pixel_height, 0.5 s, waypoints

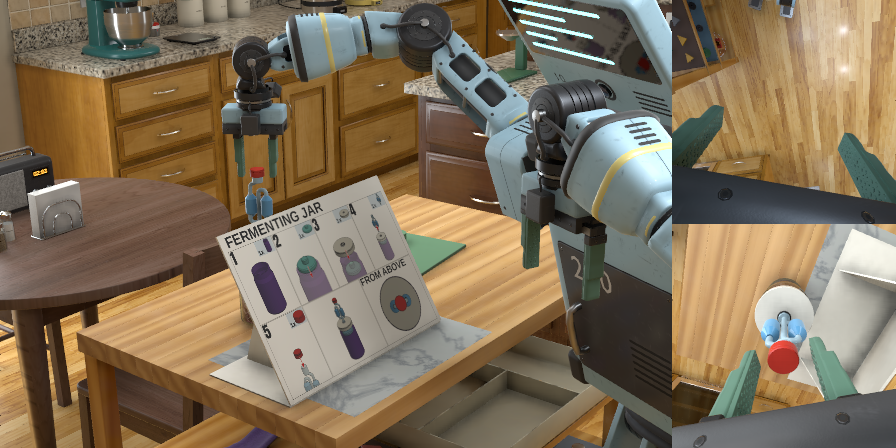R -163 587 1979, -1 100 0, 99 1 -14, 48. L 264 532 1299, 0 100 0, 45 0 -89, 110. Base. Camera 886, -1 33 94, 100 3 0

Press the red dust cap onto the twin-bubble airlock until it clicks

R260150336500500500500 L559273354 B500500500
